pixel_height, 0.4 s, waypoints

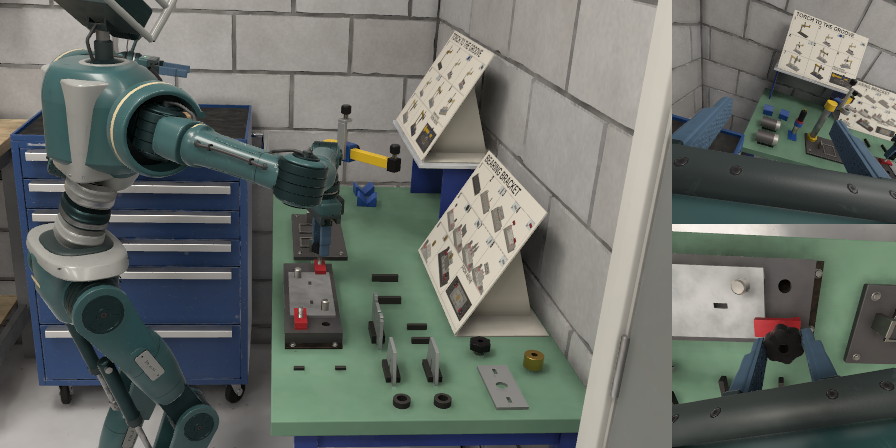R -7 666 1569, -1 100 0, -33 -1 94, 39. L -404 393 2126, 99 12 11, 12 -8 -99, 110. Base. Camera 750, 1 36 93, 100 -4 0

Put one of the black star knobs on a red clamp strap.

R320250074499501500461 B500500500
